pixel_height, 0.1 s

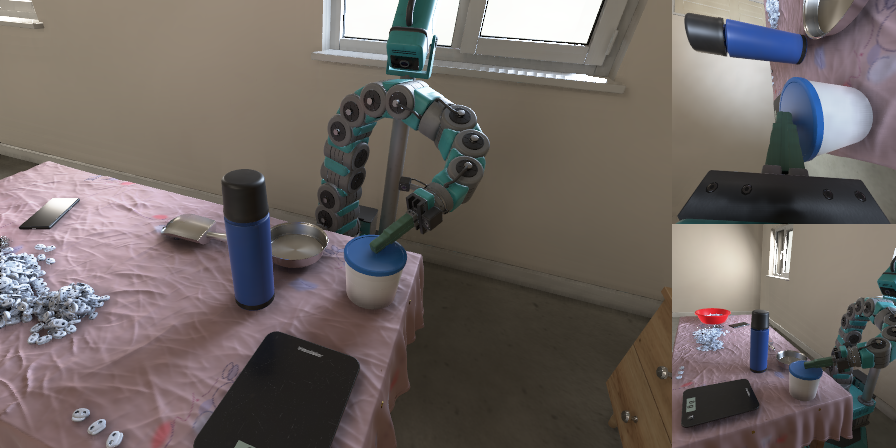R 96 409 570, -76 34 -55, 28 94 20, 0. Camera 526, 2 54 84, 100 -4 0

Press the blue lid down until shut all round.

R376247111500500500500
